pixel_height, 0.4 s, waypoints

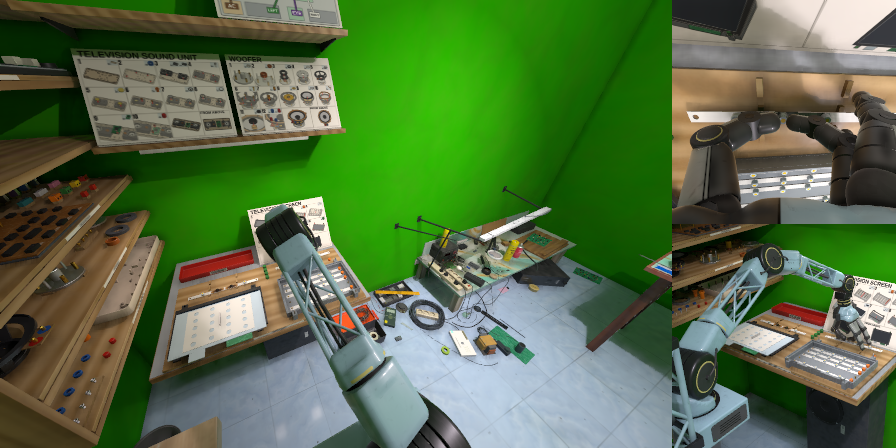R -201 803 903, 10 99 5, 91 -11 40, 6, tips 0 -17 158, 30 97 176, 0 13 160, -30 96 176. Base. Camera 838, 0 54 84, 100 0 0

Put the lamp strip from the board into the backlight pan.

R296255075499500501494t500507496i500498501m500488493r500499500 B500500500
